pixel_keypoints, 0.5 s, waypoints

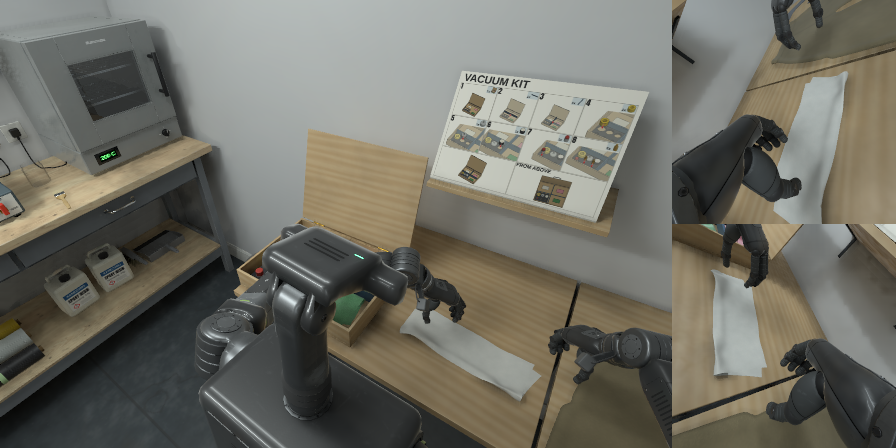R 522 316 836, 6 79 61, -18 -59 79, 58, tips 15 10 125, 21 83 125, 4 83 125, -12 83 122, -28 86 110. L 283 253 992, 6 79 61, -100 10 -2, 58, tips 15 -10 124, 21 -83 125, 4 -83 125, -12 -84 122, -28 -86 109. Base. Camera 903, -6 -80 -60

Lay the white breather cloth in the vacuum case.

R763663499761732504727692495i500500500m500500500r500500500l500499500 L633618494611654511641672475t500500500i500500500m500500500r500500500l500500500 B500500500
